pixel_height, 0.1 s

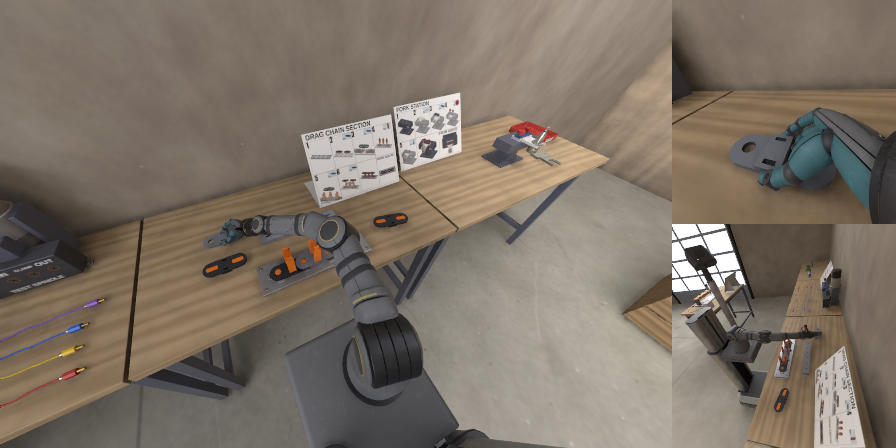R -425 673 530, -72 61 -31, -40 -1 92, 37, tips 13 5 105, 12 74 106, 5 36 62. Base. Head -26 49. Camera 685, 0 75 66, 100 0 0

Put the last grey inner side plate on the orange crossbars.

R224235011500500500506t500496499i500503499m500500501 B500500500 E501500
